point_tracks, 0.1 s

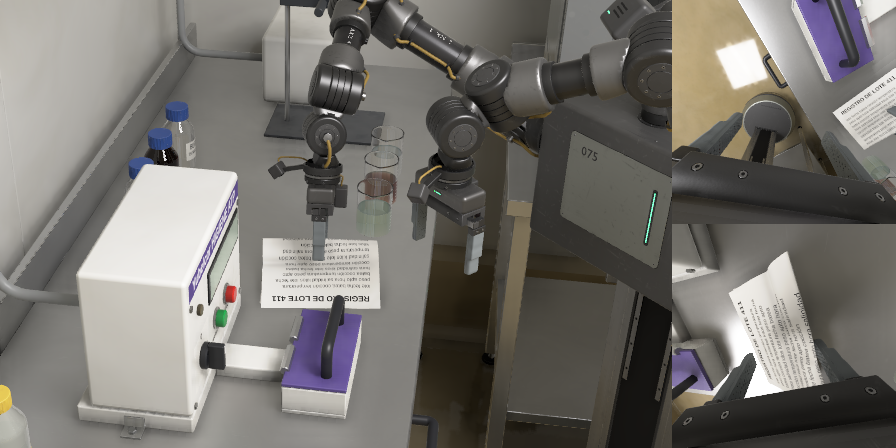R -29 40 2011, -4 96 28, 5 -28 96, 80. L 168 38 1736, -2 86 51, -60 -42 68, 110. Camera 1135, 3 -86 -51
0: (321.4, 180.4, 1.977)
1: (317.3, 253.7, 1.963)
2: (320.8, 237.1, 2.059)
10: (449.5, 179.3, 1.675)
11: (416.3, 229.5, 1.780)
12: (472.3, 266.0, 1.692)

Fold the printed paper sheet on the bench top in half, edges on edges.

0: (322.9, 171.2, 1.961)
1: (314.9, 245.5, 1.958)
2: (324.1, 223.8, 2.054)
10: (449.5, 179.0, 1.676)
11: (416.2, 229.2, 1.781)
12: (472.3, 265.7, 1.693)
